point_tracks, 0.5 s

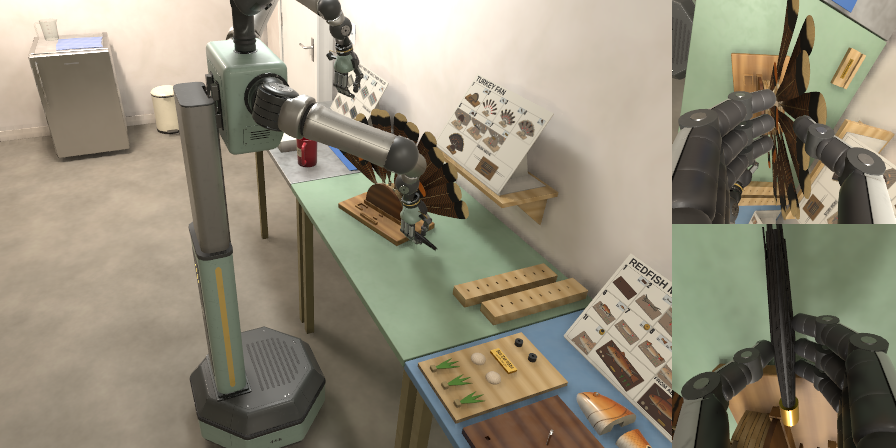R 290 38 1872, 26 73 63, -82 52 -25, 16, tips 0 -17 144, 23 16 147, 0 16 147, -23 15 147. L 57 -484 1946, 18 74 65, 76 -52 39, 15, tips 0 17 145, 23 -16 146, 0 -16 147, -23 -16 146. Base. Camera 1120, 1 -84 -54
0: (412.4, 208.1, 1.796)
1: (422.3, 231.1, 1.876)
2: (414.4, 236.5, 1.867)
3: (0.000, -0.017, 0.144)
4: (0.023, 0.016, 0.147)
5: (0.000, 0.016, 0.147)
6: (-0.023, 0.015, 0.147)
10: (345.3, 58.5, 1.867)
11: (354.3, 87.4, 1.953)
12: (347.0, 91.6, 1.939)
13: (0.000, 0.017, 0.145)
14: (0.023, -0.016, 0.146)
15: (0.000, -0.016, 0.147)
16: (-0.023, -0.016, 0.146)
base: (0.000, 0.000, 0.000)

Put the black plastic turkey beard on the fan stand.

0: (399.2, 203.1, 1.820)
1: (410.2, 224.4, 1.903)
2: (406.2, 228.3, 1.897)
3: (0.000, -0.004, 0.139)
4: (0.023, 0.009, 0.144)
5: (0.000, 0.009, 0.144)
6: (-0.023, 0.009, 0.144)
10: (345.2, 58.5, 1.867)
11: (354.3, 87.4, 1.952)
12: (347.0, 91.6, 1.939)
15: (0.000, -0.016, 0.146)
